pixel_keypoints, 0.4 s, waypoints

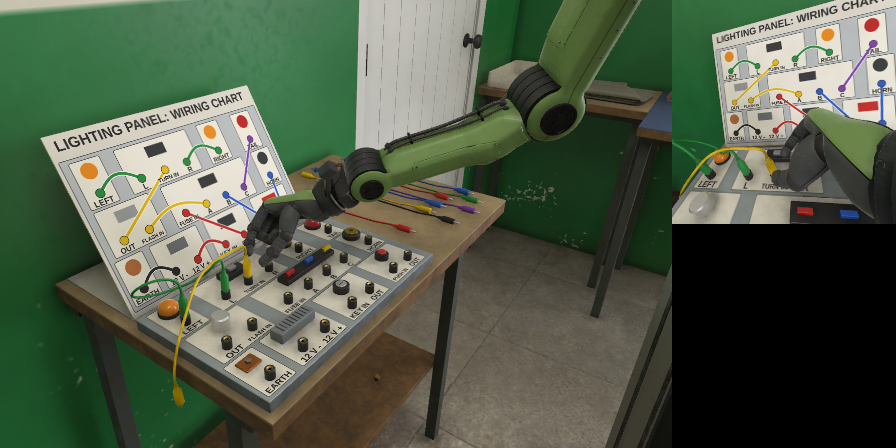R -129 49 857, -50 86 -10, -70 -34 63, 13, tips 15 27 124, 15 66 125, 7 44 74, -10 40 66. Camera 1332, 1 -88 -47

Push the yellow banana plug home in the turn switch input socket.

R450462493418561494407551491t500500500i500500500m500500499r500500499
